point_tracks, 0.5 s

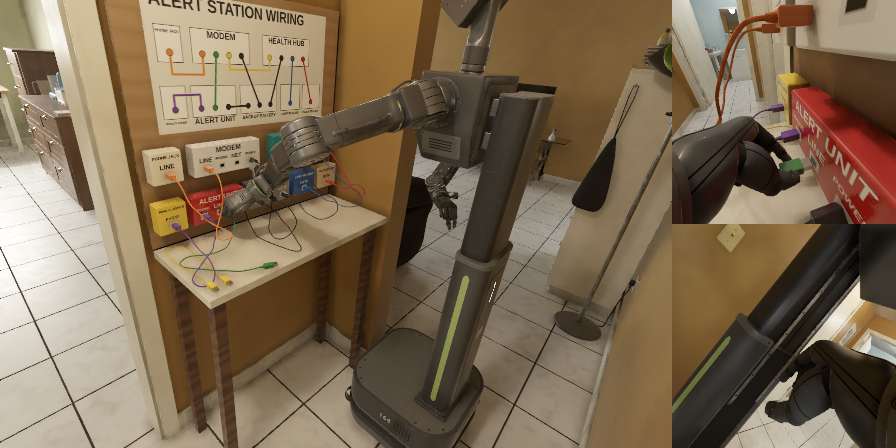R 416 7 1255, 4 99 -14, 6 -14 -99, 17, tips 13 19 105, 12 60 106, 5 37 63, -8 34 55, -18 33 50. L -343 -34 1094, -53 53 66, 62 -29 73, 4, tips 13 -27 105, 13 -50 106, 5 -38 52, -9 -36 47, -18 -35 43. Base. Camera 1386, 7 -90 -44
0: (447.7, 192.4, 1.272)
1: (448.6, 225.7, 1.273)
2: (452.6, 224.3, 1.237)
3: (0.013, 0.019, 0.105)
4: (0.012, 0.060, 0.106)
5: (0.005, 0.037, 0.063)
6: (-0.008, 0.034, 0.055)
7: (-0.018, 0.033, 0.050)
10: (238.9, 189.7, 1.014)
11: (228.9, 211.2, 1.103)
12: (222.2, 213.3, 1.085)
13: (0.013, -0.027, 0.105)
14: (0.013, -0.050, 0.106)
15: (0.005, -0.038, 0.052)
16: (-0.009, -0.036, 0.047)
17: (-0.018, -0.035, 0.043)
base: (0.000, 0.000, 0.000)

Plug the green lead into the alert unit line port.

0: (447.7, 192.4, 1.272)
1: (448.6, 225.7, 1.273)
2: (452.5, 224.3, 1.237)
5: (0.005, 0.036, 0.062)
10: (237.6, 189.7, 1.016)
11: (227.0, 211.4, 1.103)
12: (221.6, 213.1, 1.088)
13: (0.015, -0.044, 0.099)
14: (0.016, -0.033, 0.099)
